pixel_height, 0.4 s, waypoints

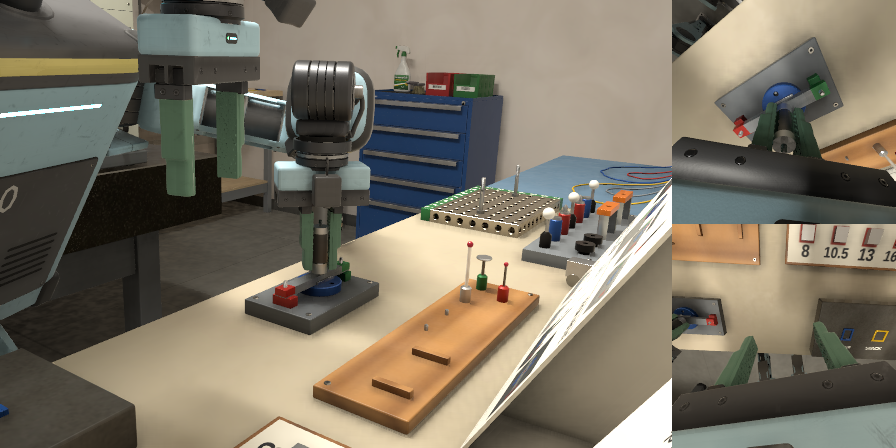R -104 98 513, 0 100 0, -31 0 -95, 70. L -12 250 751, 0 100 -1, 98 0 20, 20. Camera 310, 1 26 96, 100 -4 0

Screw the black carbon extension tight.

R206171212 L319258060500574500496
